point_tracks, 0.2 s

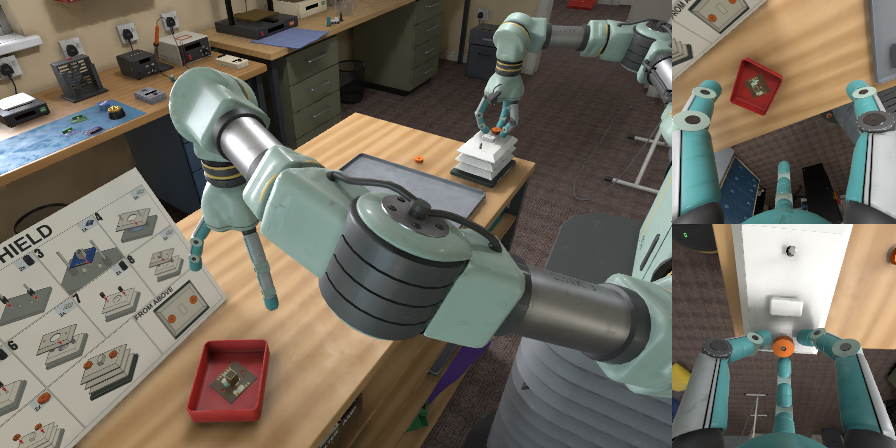R 426 -253 1164, 5 78 62, -41 -55 73, 34, tips 0 -25 146, 22 13 147, -22 13 147. L -123 56 635, 5 78 62, 54 -54 64, 142, tips 0 82 147, 71 -41 147, -71 -41 147. Base. Camera 655, -5 -78 -62
0: (504.5, 83.2, 1.089)
1: (502.8, 131.7, 1.145)
2: (489.0, 123.5, 1.184)
3: (0.000, -0.025, 0.146)
4: (0.022, 0.013, 0.147)
5: (-0.022, 0.013, 0.147)
10: (234.2, 193.8, 0.560)
11: (284.7, 230.9, 0.687)
12: (209.5, 298.8, 0.583)
13: (0.000, 0.082, 0.147)
14: (0.071, -0.041, 0.147)
15: (-0.071, -0.041, 0.147)
base: (0.000, 0.000, 0.000)

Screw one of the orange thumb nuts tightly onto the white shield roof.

0: (504.8, 83.1, 1.089)
1: (503.3, 131.6, 1.144)
2: (489.2, 123.5, 1.184)
4: (0.021, 0.012, 0.147)
5: (-0.021, 0.013, 0.147)
10: (234.1, 193.8, 0.560)
11: (284.7, 230.8, 0.687)
12: (209.5, 298.8, 0.583)
